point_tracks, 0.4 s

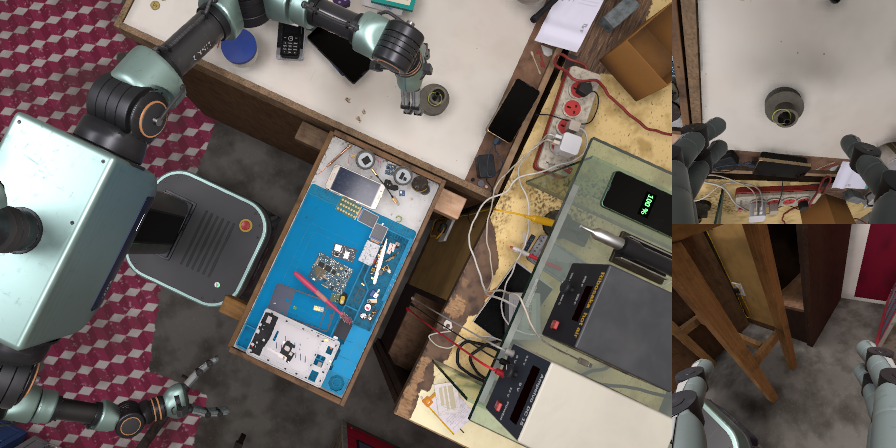R -327 452 1277, 84 -17 51, 16 99 7, 126, tips 0 -75 146, 12 74 147, -12 74 147. L 187 -314 1022, 33 -2 94, 19 -98 -9, 105, tips 0 62 146, 12 -60 147, -12 -61 147. Camera 1912, 0 -6 -100
0: (173.6, 401.2, 1.216)
1: (213.1, 360.0, 1.272)
2: (222.2, 410.2, 1.283)
3: (0.000, -0.075, 0.146)
4: (0.012, 0.074, 0.147)
5: (-0.012, 0.074, 0.147)
10: (409.3, 66.0, 0.909)
11: (424.8, 53.8, 1.016)
12: (413.4, 110.3, 1.027)
13: (0.000, 0.062, 0.146)
14: (0.012, -0.060, 0.147)
15: (-0.012, -0.061, 0.147)

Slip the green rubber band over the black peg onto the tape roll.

done
